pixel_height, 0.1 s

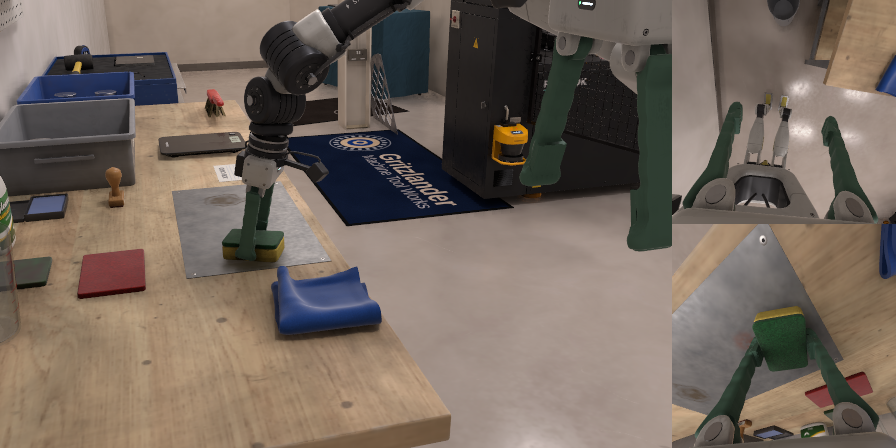R -144 466 1075, -19 98 3, -17 0 -99, 62. L 189 175 482, 0 100 0, -27 0 96, 124. Camera 490, 0 37 93, 100 1 0

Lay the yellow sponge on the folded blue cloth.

R252240025500500500479 L590197316
